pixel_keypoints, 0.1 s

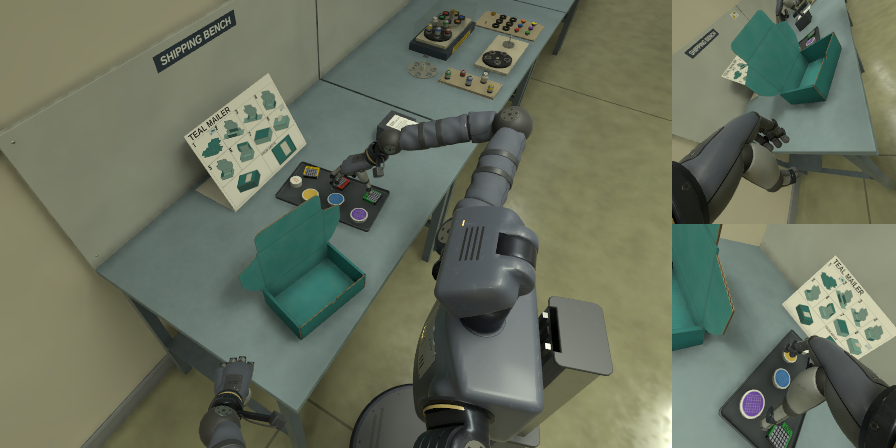R 49 -110 1379, 1 64 77, -97 -17 15, 96, tips 15 -12 123, 23 106 124, 6 106 126, -10 40 67, -21 39 59. L -208 372 1015, -9 49 87, -3 87 -50, 40, tips 14 -19 124, 21 -74 126, 4 -74 125, -13 -75 121, -27 -77 109. Base. Camera 1152, -1 -63 -77

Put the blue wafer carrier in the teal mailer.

R516403501t500503501i500497501m500497500r500500500l500500500 L404725500407759502411722498t500500500i500501500m500501500r500500500l500500500
